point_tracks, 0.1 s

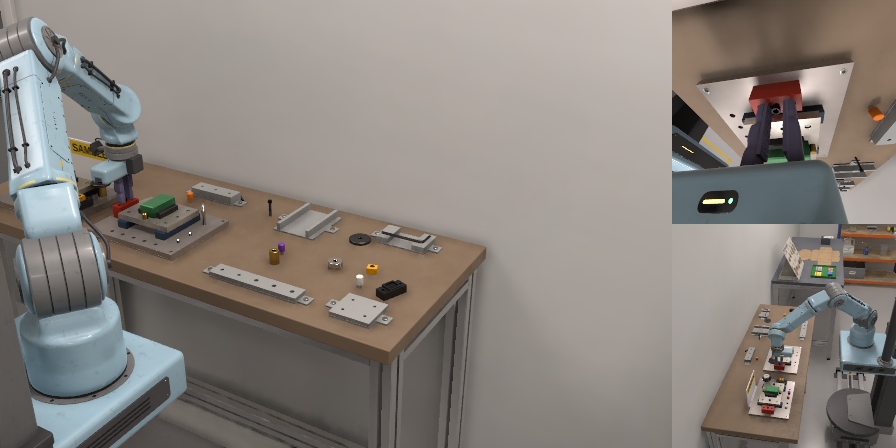R -454 -65 1717, 0 90 44, 45 -39 80, 14. Base. Camera 743, 0 -90 -43
0: (119.2, 141.0, 1.664)
1: (120.7, 196.0, 1.703)
2: (131.2, 190.3, 1.730)
base: (0.000, 0.000, 0.000)

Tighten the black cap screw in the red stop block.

0: (117.8, 141.0, 1.664)
1: (122.5, 196.3, 1.701)
2: (126.6, 190.0, 1.732)
